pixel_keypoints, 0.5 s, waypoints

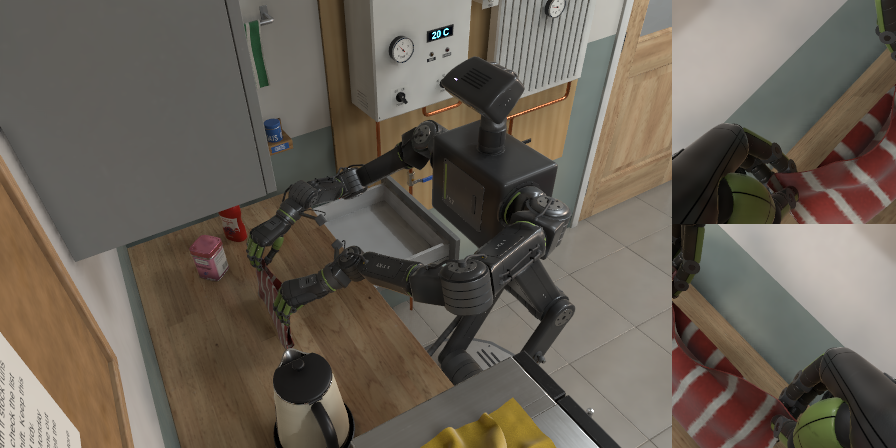R -198 113 1426, -25 89 38, -68 12 -72, 0, tips 15 45 122, 18 59 126, 4 56 124, -13 52 122, -27 55 110. L -118 219 1279, -31 80 51, 94 18 29, 0, tips 18 -48 121, 27 -59 126, 4 -53 124, -12 -51 122, -28 -53 109. Base. Camera 2002, -9 -78 -62

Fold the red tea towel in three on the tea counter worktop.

R431511509419569498414569497t505525487i502480492m501493497l500500500 L462591503443645497436641496t501476486i493520492m500507496r500499500l500500500
